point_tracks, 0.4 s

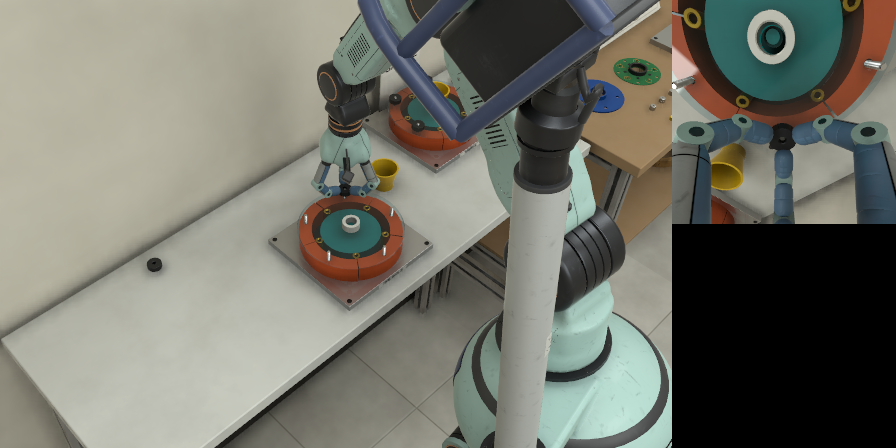R 15 -63 1490, -1 69 72, -89 -34 32, 20, tips 0 -20 132, 15 9 132, -15 8 133. Base. Camera 1932, 1 -69 -72
0: (344.1, 139.3, 1.404)
1: (352.8, 192.5, 1.484)
2: (333.5, 185.5, 1.497)
3: (0.000, -0.020, 0.132)
4: (0.015, 0.009, 0.132)
5: (-0.015, 0.008, 0.133)
base: (0.000, 0.000, 0.000)

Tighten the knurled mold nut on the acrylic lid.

0: (344.2, 139.2, 1.404)
1: (346.7, 192.9, 1.483)
2: (339.7, 184.8, 1.498)
3: (0.000, -0.018, 0.130)
4: (0.012, 0.007, 0.130)
5: (-0.011, 0.006, 0.130)
